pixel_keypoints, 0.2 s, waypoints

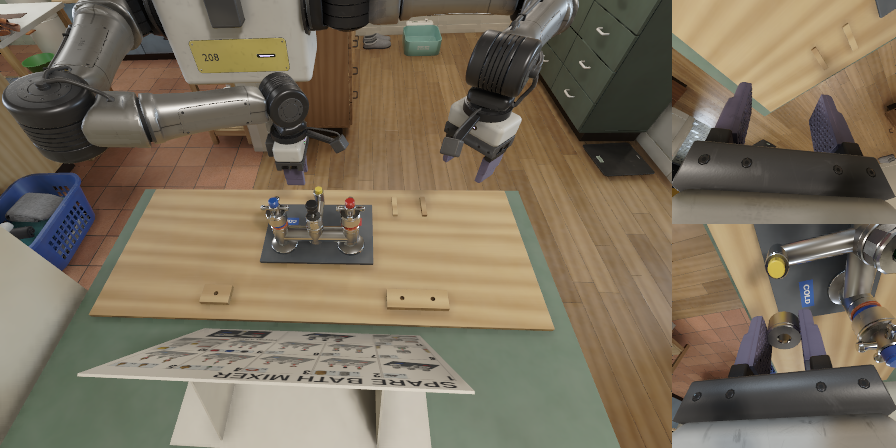R -84 -110 718, 5 62 78, -7 78 -62, 30. L 234 -110 587, 5 62 78, -61 -60 52, 60. Base. Camera 1485, -5 -62 -78

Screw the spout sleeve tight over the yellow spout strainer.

R463356502470415499470436504 L652314500 B500500500
